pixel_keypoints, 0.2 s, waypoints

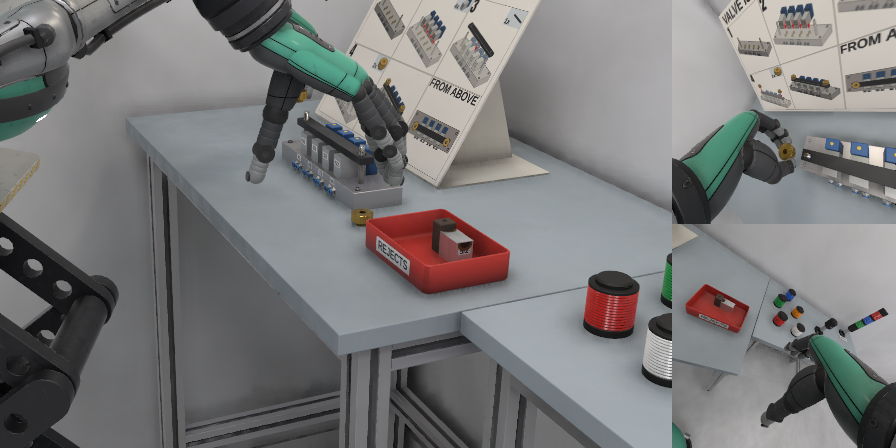R -12 -50 894, -2 93 37, 98 -5 17, 96, tips 15 -12 123, 21 106 124, 4 106 125, -13 107 122, -28 104 102. L -57 -196 1494, -2 93 36, -41 33 -85, 20, tips 15 -30 124, 23 -65 125, 6 -65 125, -10 -42 56, -22 -41 51. Camera 466, 2 -93 -36

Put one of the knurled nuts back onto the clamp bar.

R489212500421417501550412500 L467181494464307498469300490t501484495i500508498m500508497r500500500l501501501
